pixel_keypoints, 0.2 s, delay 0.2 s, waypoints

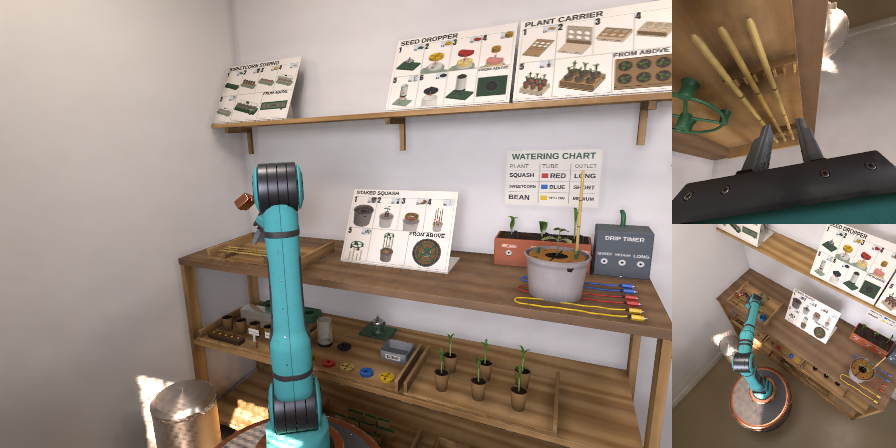R -308 62 1665, -47 75 46, -48 21 -85, 32. Base. Camera 501, -5 -98 -22

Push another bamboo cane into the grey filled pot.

R427498519418527519410532519 B500500500
